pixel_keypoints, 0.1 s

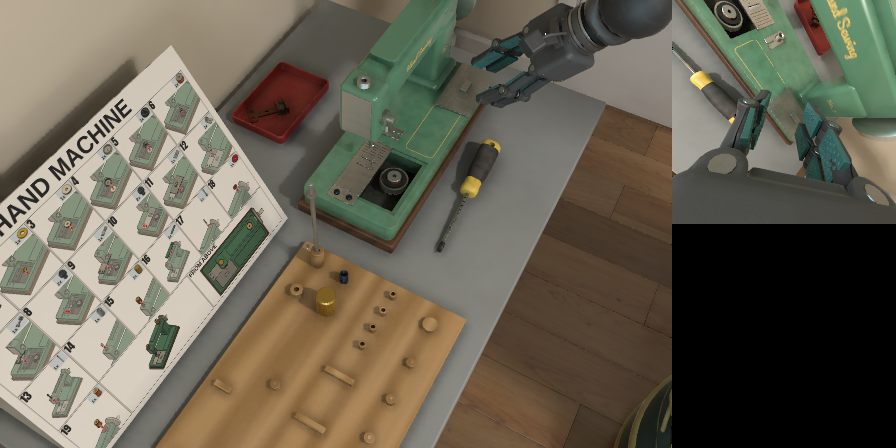R 229 -209 1011, -56 24 79, -7 -97 24, 44. Base. Camera 840, -1 -57 -82

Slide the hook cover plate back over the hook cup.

R726241525650305513654248517 B500500500
